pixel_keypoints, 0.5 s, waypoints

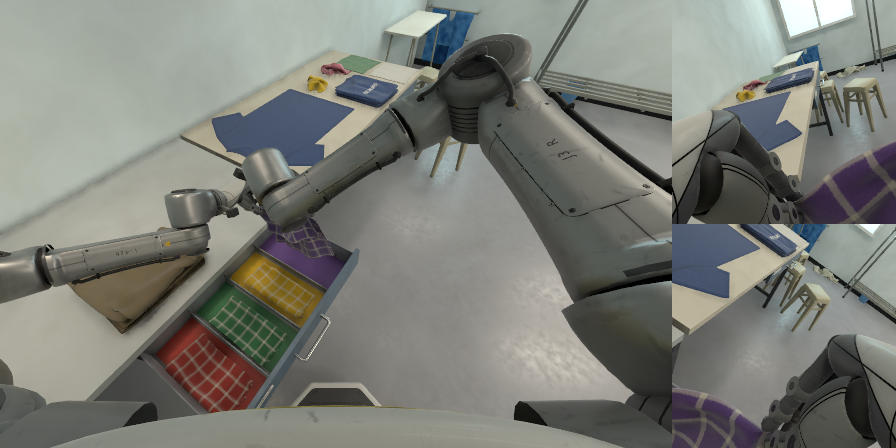R -87 -39 666, -6 61 79, 52 -66 55, 0, tips 17 39 135, 26 53 135, 6 58 136, -11 51 132. L -223 -52 755, 35 41 84, -13 91 -39, 0, tips 17 -42 135, 25 -54 136, 7 -54 137, -11 -51 132. Base. Head 0 52. Camera 1553, 0 -62 -79

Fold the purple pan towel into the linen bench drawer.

R462439501462493499467486500t502521492i496488495m500492496r500501500 L399435493421478489424470490t503478492i497512495m499509495r500499500 B500500500
